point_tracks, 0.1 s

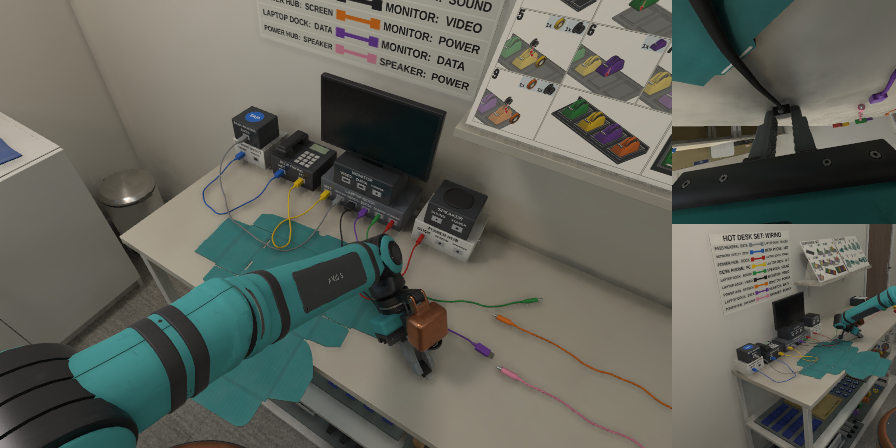R 167 271 736, 41 91 4, 83 -39 39, 19. Camera 1555, 3 -68 -73
0: (396.3, 306.9, 0.732)
1: (413.7, 368.2, 0.728)
2: (428.6, 357.6, 0.744)

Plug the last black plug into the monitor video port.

0: (396.9, 304.0, 0.725)
1: (418.1, 363.2, 0.726)
2: (425.9, 357.7, 0.734)
